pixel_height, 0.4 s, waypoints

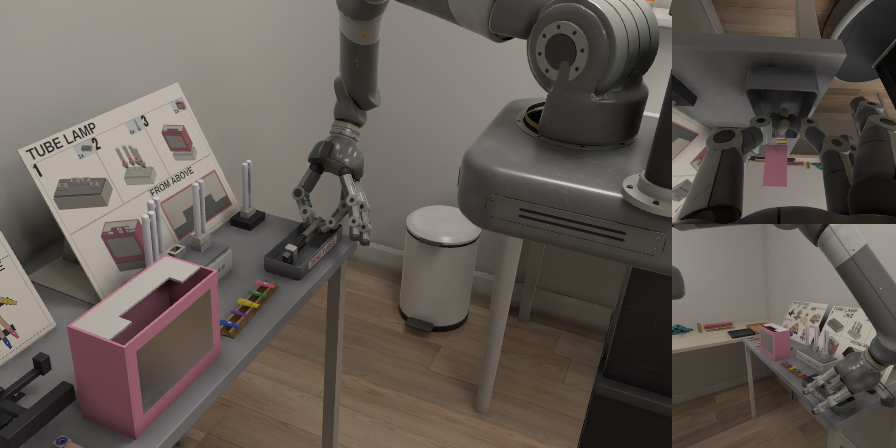R -11 713 1304, -26 81 -53, 89 0 -45, 3, tips 0 -15 175, 30 95 176, 0 11 178, -30 94 176. Camera 765, 2 48 88, 100 -4 0

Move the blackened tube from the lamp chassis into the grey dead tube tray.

R316224045500500500497t500513494i500501500m500477489r500501500
